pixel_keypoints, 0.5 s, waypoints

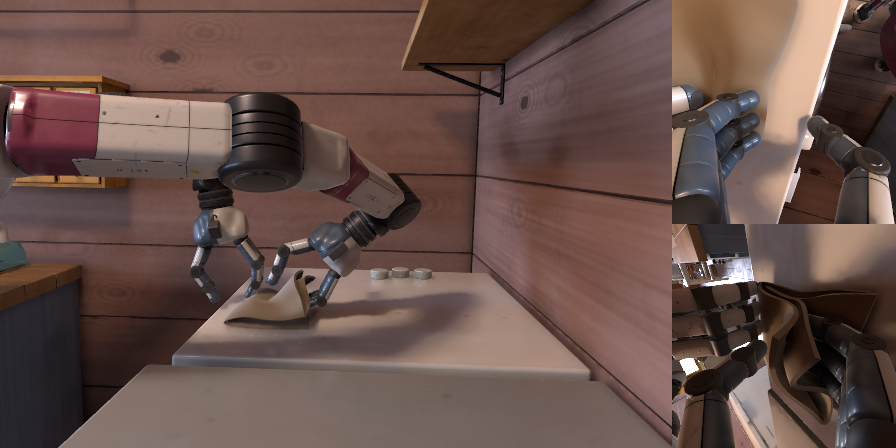R -85 110 905, -77 63 9, 64 77 8, 32, tips 0 -26 145, 23 24 147, 0 24 147, -23 24 146. L -180 115 932, 16 98 10, -99 16 -2, 46, tips 0 32 145, 23 -31 147, 0 -31 147, -23 -31 146. Camera 262, 2 -99 -12

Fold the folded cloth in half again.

R515517497456577498476606497t500500500i500500499m500500500r500500501 L384496500377602500417592500t500501500i500501500m500500500r500500500
